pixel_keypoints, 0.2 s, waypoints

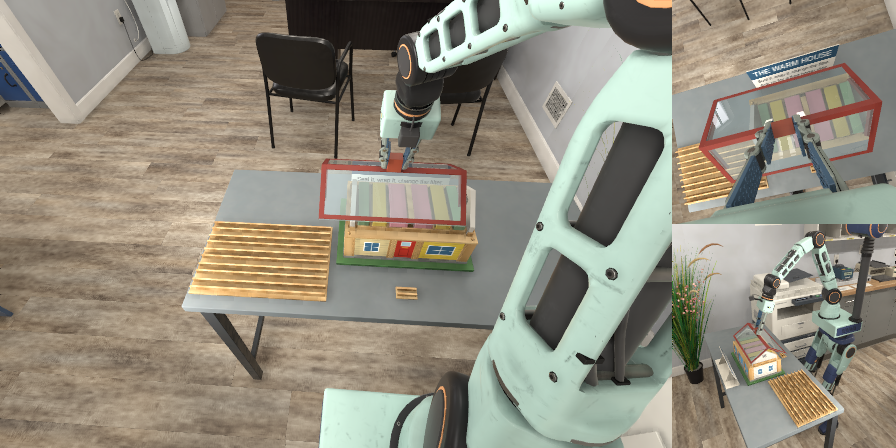R 132 -142 711, 2 32 95, 100 5 -4, 31. Base. Camera 729, 0 -63 -78

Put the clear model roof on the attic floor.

R584359503563406503581407503 B500500500
